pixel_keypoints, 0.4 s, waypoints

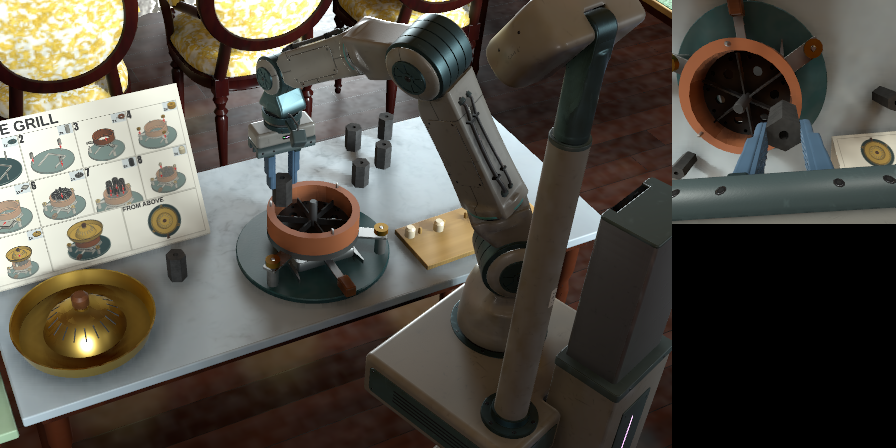R -99 -83 1784, -3 77 63, -90 25 -36, 31. Base. Camera 1259, 3 -77 -63

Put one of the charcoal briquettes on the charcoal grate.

R455379516466455514443464516 B500500500
